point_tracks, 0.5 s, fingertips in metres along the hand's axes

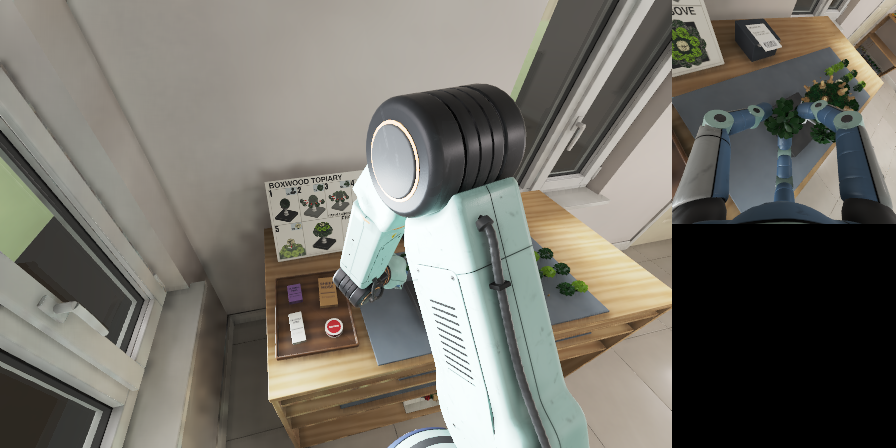R 184 106 744, 57 -3 82, 72 50 -48, 33, tips 0 -23 146, 21 13 146, -21 13 146. Base. Head -20 42. Camera 1580, 0 -74 -67
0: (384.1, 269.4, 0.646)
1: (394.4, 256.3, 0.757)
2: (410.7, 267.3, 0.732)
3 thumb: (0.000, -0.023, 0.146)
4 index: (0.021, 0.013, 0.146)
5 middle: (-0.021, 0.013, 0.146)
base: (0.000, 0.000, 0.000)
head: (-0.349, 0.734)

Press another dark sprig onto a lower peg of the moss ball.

0: (373.0, 276.9, 0.685)
1: (400.1, 262.6, 0.766)
2: (409.9, 271.2, 0.741)
3 thumb: (0.000, -0.009, 0.140)
4 index: (0.001, 0.003, 0.136)
5 middle: (-0.001, 0.003, 0.135)
head: (-0.346, 0.735)
